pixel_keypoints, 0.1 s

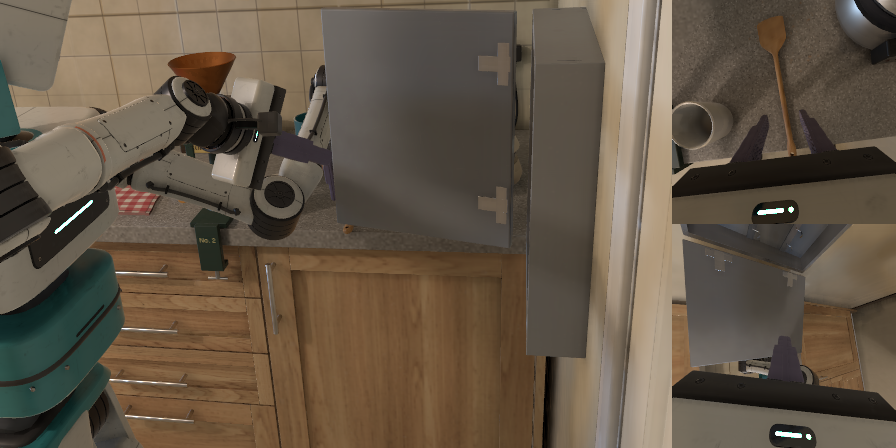R -23 -93 1118, 60 13 79, -25 97 4, 0. L 31 -63 1655, 13 76 64, 97 2 -22, 57. Camera 689, -7 -91 -42

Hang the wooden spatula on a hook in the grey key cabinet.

R418398461481416465477442464 L507380500533453500496452500
